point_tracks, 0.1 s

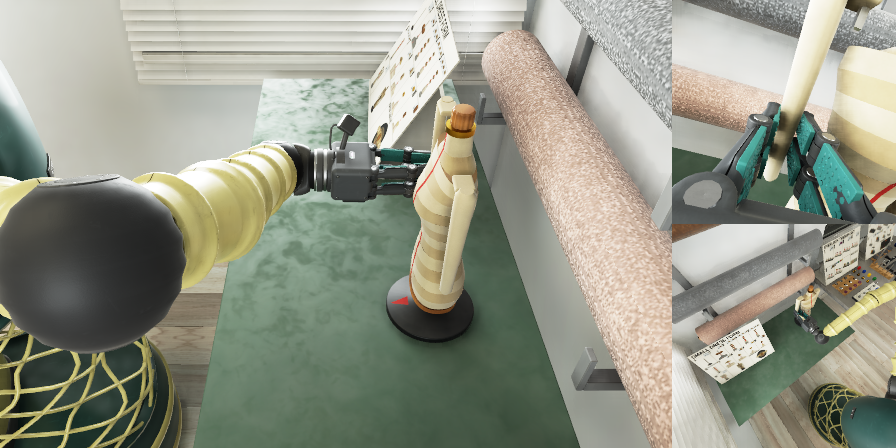R 140 -77 838, 100 2 3, 1 67 -75, 19. Base. Camera 698, 1 -75 -66
0: (348.5, 169.8, 0.834)
1: (426.8, 163.8, 0.852)
2: (430.3, 179.3, 0.823)
base: (0.000, 0.000, 0.000)

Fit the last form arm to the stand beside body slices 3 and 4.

0: (350.1, 173.5, 0.830)
1: (429.3, 169.3, 0.844)
2: (432.0, 181.2, 0.822)
